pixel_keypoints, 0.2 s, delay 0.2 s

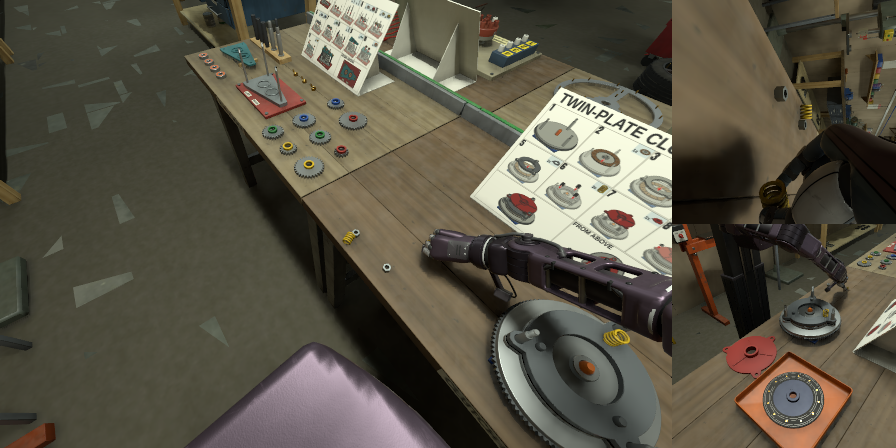R 228 53 632, 3 -8 100, -100 -5 2, 10, tips 13 25 105, 13 56 105, 6 37 54, -8 34 49, -18 34 44. Base. Head 50 55. Camera 1431, 0 -57 -82

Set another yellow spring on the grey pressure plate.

R620535464605527471596525472t501506499i500494499m500500500r500500500l500500500 B500500500
